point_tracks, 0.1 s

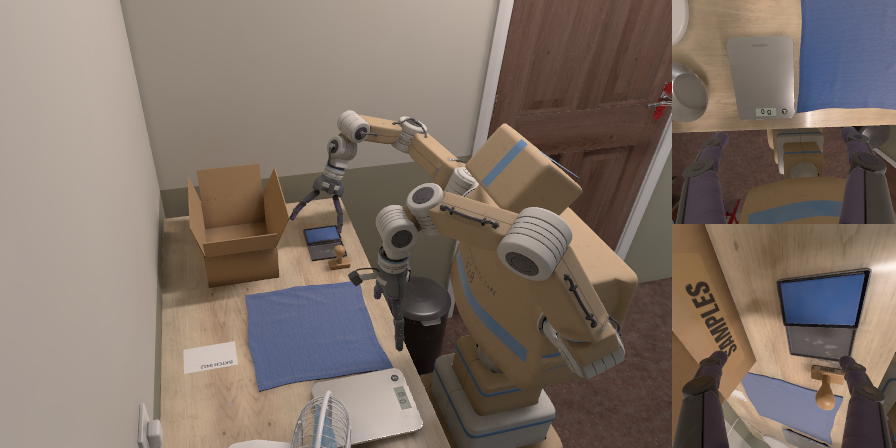R -58 -5 1651, -32 91 26, 93 26 24, 126, tips 0 -74 146, 0 74 147. L 109 197 1157, -1 81 59, -23 -58 78, 126, tips 0 75 146, 0 -74 147. Camera 1071, 1 -80 -59
0: (328.5, 184.2, 1.620)
1: (292.4, 214.9, 1.634)
2: (338.5, 227.8, 1.669)
3: (0.000, -0.074, 0.146)
4: (0.000, 0.074, 0.147)
10: (391.1, 274.0, 1.086)
11: (376.9, 293.3, 1.214)
12: (398.3, 342.9, 1.100)
13: (0.000, 0.075, 0.146)
14: (0.000, -0.074, 0.147)

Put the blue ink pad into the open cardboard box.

0: (327.9, 184.1, 1.618)
1: (291.9, 215.0, 1.631)
2: (337.8, 227.5, 1.669)
10: (391.2, 273.9, 1.086)
11: (376.9, 293.1, 1.214)
12: (398.3, 342.8, 1.100)
